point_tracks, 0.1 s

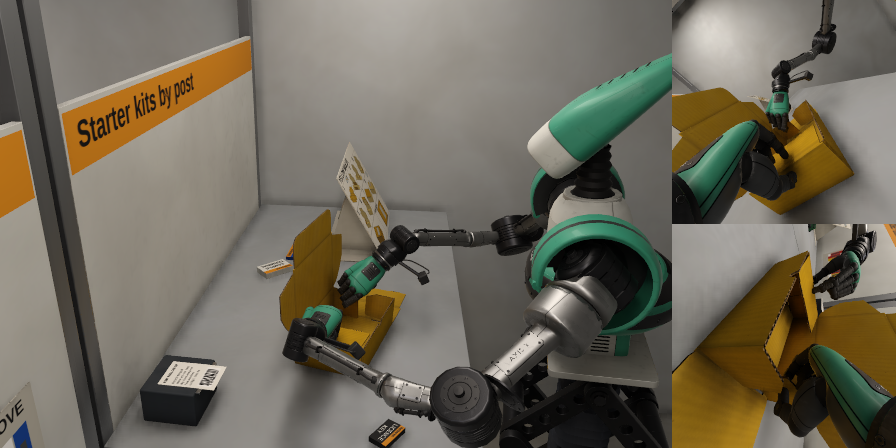R 24 201 1527, -54 61 59, -50 33 -80, 0, tips 17 36 106, 19 50 107, 6 45 62, -10 43 56, -22 42 51. L -8 253 1305, 6 61 79, -30 77 -57, 11, tips 15 -28 124, 15 -64 125, 7 -44 72, -10 -40 64, -22 -39 58. Base. Camera 809, 0 -92 -38
0: (371.4, 276.4, 1.457)
1: (346.3, 300.9, 1.535)
2: (342.4, 304.4, 1.519)
3: (0.017, 0.036, 0.106)
4: (0.019, 0.050, 0.107)
5: (0.006, 0.045, 0.062)
6: (-0.010, 0.043, 0.056)
7: (-0.022, 0.042, 0.051)
10: (327.5, 312.3, 1.211)
11: (329.3, 346.2, 1.296)
12: (333.6, 333.6, 1.314)
13: (0.015, -0.028, 0.124)
14: (0.015, -0.064, 0.125)
15: (0.007, -0.044, 0.072)
16: (-0.010, -0.040, 0.064)
17: (-0.022, -0.039, 0.058)
base: (0.000, 0.000, 0.000)

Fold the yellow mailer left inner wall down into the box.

0: (371.1, 277.0, 1.458)
1: (346.1, 301.5, 1.537)
2: (342.2, 304.9, 1.521)
3: (0.018, 0.054, 0.094)
4: (0.024, 0.035, 0.095)
6: (-0.011, 0.042, 0.056)
7: (-0.021, 0.041, 0.051)
10: (327.6, 312.2, 1.211)
11: (330.2, 343.9, 1.300)
12: (332.9, 335.8, 1.311)
13: (0.015, -0.035, 0.123)
14: (0.015, -0.059, 0.124)
15: (0.007, -0.044, 0.069)
16: (-0.010, -0.040, 0.061)
17: (-0.021, -0.039, 0.056)
